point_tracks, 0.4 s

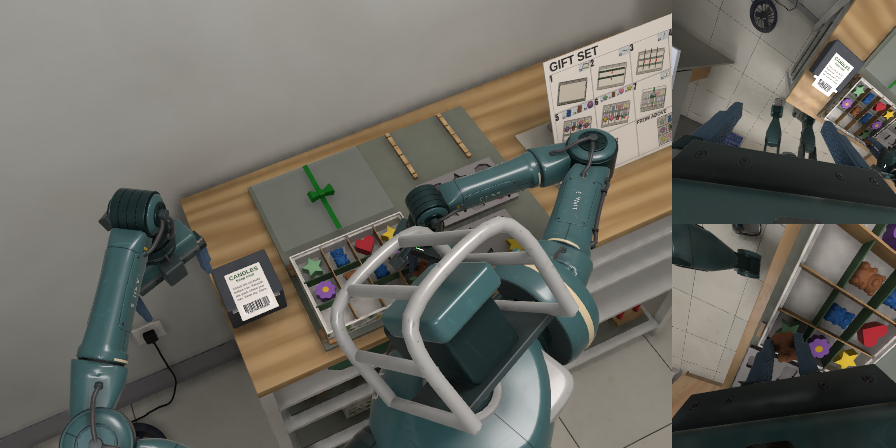R 173 90 1404, 7 58 81, -90 -31 30, 28. L -256 104 1127, 7 58 81, 71 -60 36, 110. Base. Camera 2147, -7 -58 -81
0: (423.8, 233.8, 1.307)
1: (433.0, 272.0, 1.397)
2: (410.5, 264.1, 1.411)
10: (154.1, 246.8, 1.029)
11: (206.7, 263.1, 1.150)
12: (141.8, 314.4, 1.103)
base: (0.000, 0.000, 0.000)

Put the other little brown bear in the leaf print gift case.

0: (411.3, 239.5, 1.302)
1: (419.5, 271.7, 1.401)
2: (400.8, 275.4, 1.399)
